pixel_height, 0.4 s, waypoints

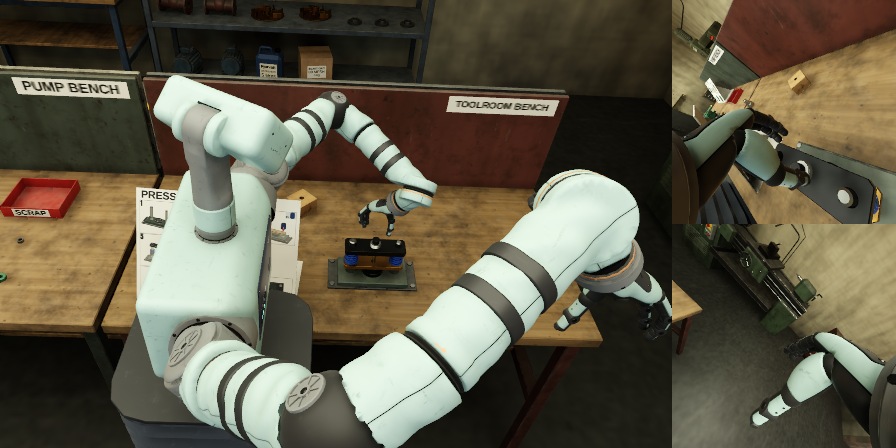R 333 468 361, 0 100 0, 100 0 0, 81, tips 13 -10 103, 18 89 104, 3 90 105. L 151 912 1006, 0 100 1, 84 0 -54, 56, tips 12 -5 105, 18 -74 106, 3 -74 106. Base. Camera 1083, 3 67 74, 100 -4 0

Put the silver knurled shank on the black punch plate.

R603323616500500500500 L343194177500465499505t500503500i500497500m500498500 B500500500
